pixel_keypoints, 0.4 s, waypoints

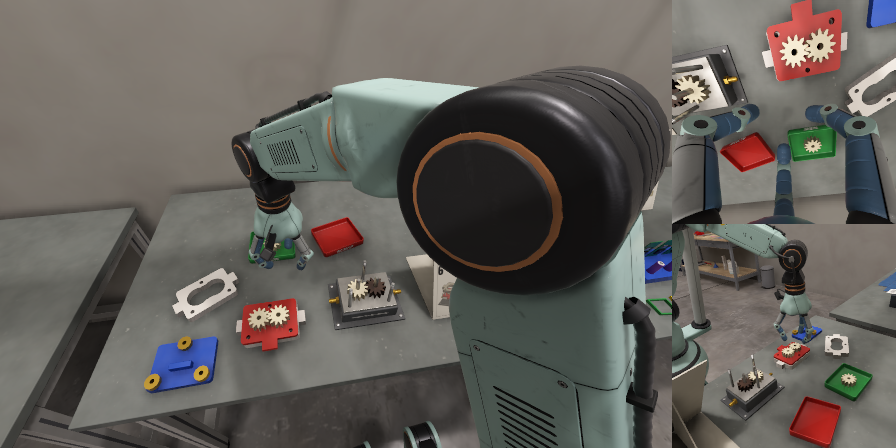R -110 71 591, 0 72 70, -85 -37 38, 58, tips 0 -40 146, 31 18 146, -31 18 146. Base. Camera 619, 0 -71 -70

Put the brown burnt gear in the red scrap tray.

R493490490501572467486530513t500500500i503502501m496502501
